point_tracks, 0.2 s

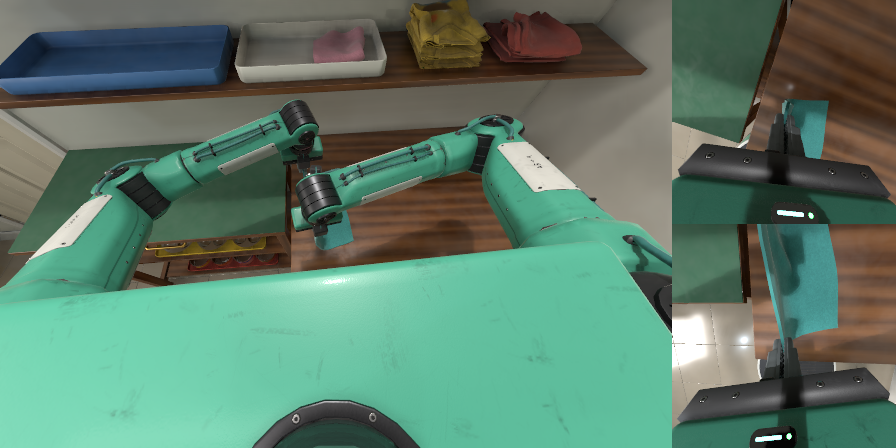R -54 6 615, -11 26 96, 96 -21 16, 3. L -106 -176 705, -11 24 96, 97 -20 16, 3. Base. Camera 1469, 0 -45 -90
0: (316.3, 211.9, 0.500)
1: (311.1, 226.0, 0.613)
2: (319.2, 224.3, 0.617)
10: (300.0, 144.9, 0.589)
11: (305.0, 166.4, 0.707)
12: (297.9, 167.6, 0.703)
base: (0.000, 0.000, 0.000)

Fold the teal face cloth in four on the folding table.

0: (311.2, 214.4, 0.514)
1: (305.9, 228.7, 0.626)
2: (313.1, 227.3, 0.630)
10: (295.7, 148.2, 0.604)
11: (299.6, 170.1, 0.720)
12: (293.3, 171.0, 0.716)
